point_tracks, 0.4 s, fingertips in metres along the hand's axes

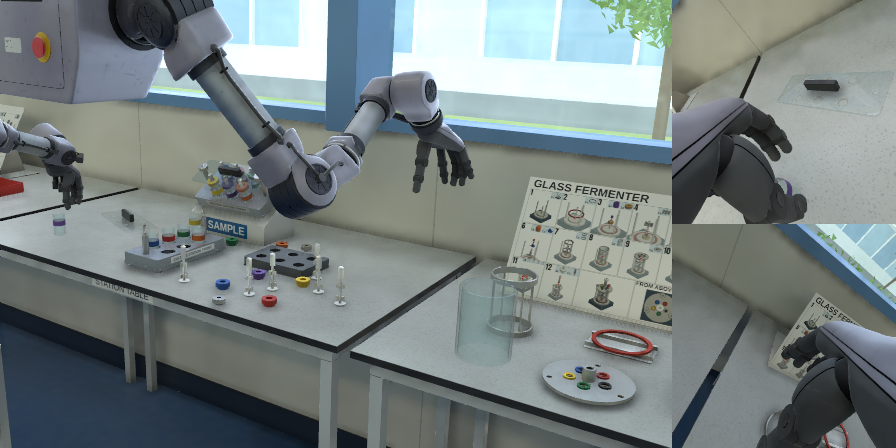R 203 -85 1511, -3 96 27, 68 -18 72, 96, tips 15 -12 123, 26 105 124, 5 106 125, -16 106 122, -40 102 103. L -754 -62 2075, -2 96 27, 0 27 -96, 46, tips 14 -16 124, 23 -77 125, 5 -77 125, -11 -40 66, -27 -38 59. Base. Camera 1425, 3 -96 -27
0: (436.5, 124.5, 1.478)
1: (416.0, 186.1, 1.470)
2: (448.3, 178.3, 1.552)
3 thumb: (0.015, -0.012, 0.123)
4 index: (0.026, 0.105, 0.124)
5 middle: (0.005, 0.106, 0.125)
6 ring: (-0.016, 0.106, 0.122)
7 little: (-0.040, 0.102, 0.103)
10: (67.9, 160.0, 2.042)
11: (67.0, 204.3, 2.043)
12: (75.0, 198.7, 2.106)
13 thumb: (0.014, -0.016, 0.124)
14 index: (0.023, -0.077, 0.125)
15 middle: (0.005, -0.077, 0.125)
16 ring: (-0.011, -0.040, 0.066)
17 little: (-0.027, -0.038, 0.059)
base: (0.000, 0.000, 0.000)

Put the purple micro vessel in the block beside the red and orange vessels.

0: (436.6, 124.4, 1.478)
1: (416.2, 186.1, 1.469)
2: (448.5, 178.2, 1.552)
10: (54.1, 166.1, 2.063)
11: (53.1, 209.9, 2.064)
12: (61.5, 204.2, 2.128)
14 index: (0.023, -0.076, 0.125)
15 middle: (0.005, -0.078, 0.124)
